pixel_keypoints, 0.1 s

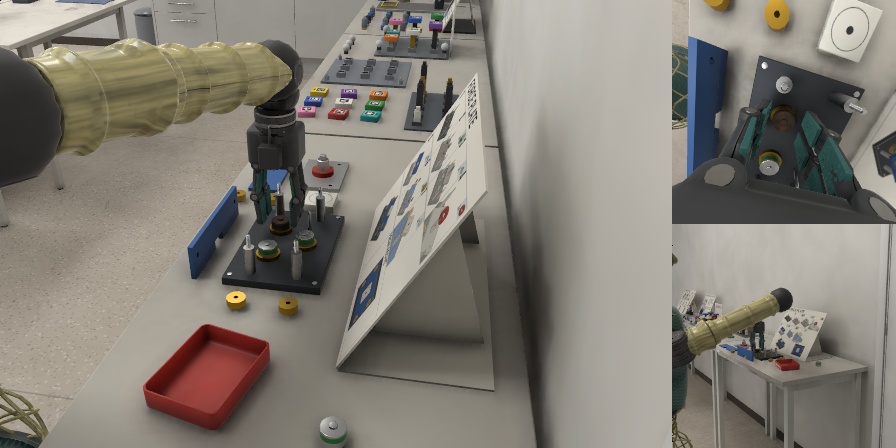R -92 -24 1011, 0 87 50, 98 9 -16, 42. Base. Camera 1358, 1 -87 -50

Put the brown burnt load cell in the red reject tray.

R440385506426482506462487506 B500500500
